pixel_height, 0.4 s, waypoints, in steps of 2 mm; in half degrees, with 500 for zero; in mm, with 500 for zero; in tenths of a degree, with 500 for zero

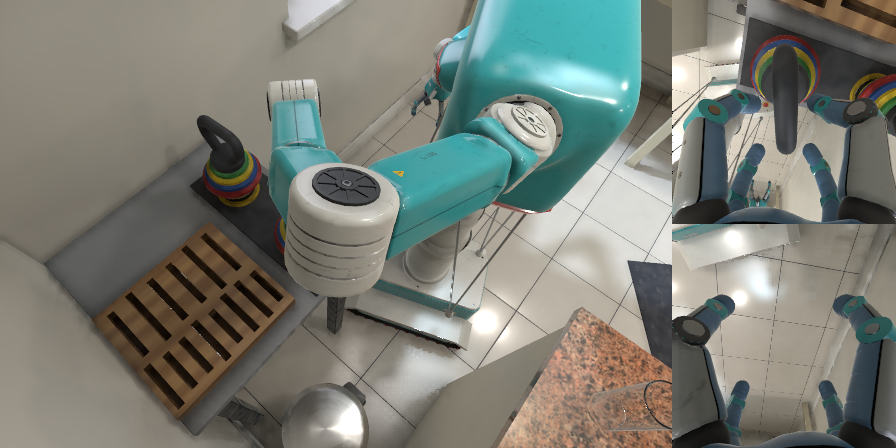R 334 1003 962, 0 100 0, -22 0 98, 109, tips 0 -61 123, 61 0 123, 0 62 124, -61 0 123. L -51 654 428, 0 100 0, -94 0 -35, 58, tips 0 36 123, 35 0 123, 0 -36 123, -35 0 123. Base. Camera 1670, 2 88 47, 100 -2 0

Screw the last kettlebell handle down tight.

R431109334500500500499t500500500i500500500m500500500r500500500 L302195492500499500501t500500500i500500500m500500500r500500500 B500500500
